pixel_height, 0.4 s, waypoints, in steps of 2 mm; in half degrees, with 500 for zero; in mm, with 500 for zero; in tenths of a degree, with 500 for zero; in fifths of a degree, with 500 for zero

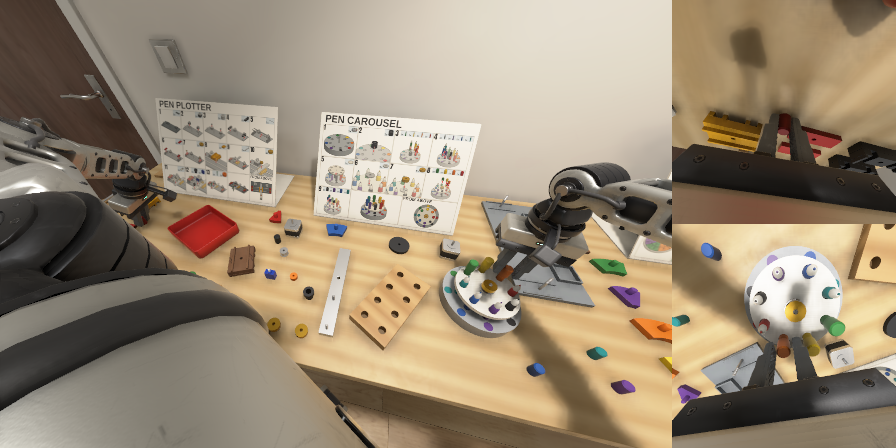R 356 395 262, 0 100 0, -90 0 43, 24. L -590 471 490, -41 91 5, -12 0 -99, 16. Base. Head 40 45. Camera 1269, 0 71 71, 100 0 0

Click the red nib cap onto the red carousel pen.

R537272454500504500500 L140218400500500500484 B500500500
